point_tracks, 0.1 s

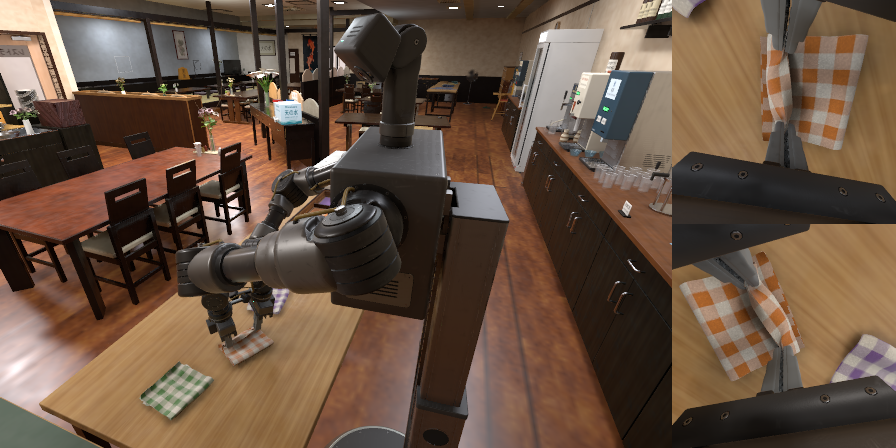R -264 340 1124, -19 89 41, -53 -45 72, 2. L -340 374 1060, 0 85 53, 53 45 -72, 3. Base. Camera 841, 0 -89 -45
0: (259.8, 295.5, 1.075)
1: (257.5, 326.3, 1.116)
2: (255.2, 322.0, 1.132)
10: (220.7, 314.4, 0.996)
11: (228.7, 343.6, 1.051)
12: (226.6, 338.6, 1.068)
base: (0.000, 0.000, 0.000)

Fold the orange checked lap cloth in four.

0: (260.0, 294.8, 1.070)
1: (257.7, 325.6, 1.112)
2: (255.5, 321.6, 1.127)
10: (220.3, 314.0, 0.991)
11: (228.5, 343.9, 1.045)
12: (226.1, 338.1, 1.063)
